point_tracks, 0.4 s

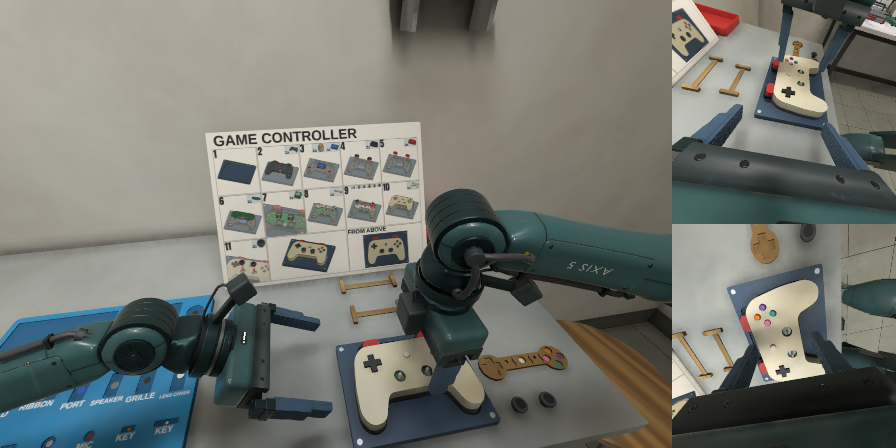R 119 175 401, 0 81 58, 18 57 -80, 74. L -29 186 404, 85 33 41, 16 57 -80, 110. Base. Head 0 36. Camera 449, 0 -81 -58
0: (442.1, 292.3, 0.331)
1: (410.0, 323.4, 0.439)
2: (439.3, 388.2, 0.364)
10: (224.8, 346.6, 0.355)
11: (319.7, 412.5, 0.352)
12: (309.3, 320.5, 0.456)
base: (0.000, 0.000, 0.000)
head: (-0.001, 0.620)

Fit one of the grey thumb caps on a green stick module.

0: (528.8, 312.2, 0.315)
1: (481.2, 351.5, 0.407)
2: (506.9, 393.6, 0.363)
10: (225.0, 346.7, 0.355)
11: (319.8, 412.5, 0.352)
12: (309.4, 320.5, 0.456)
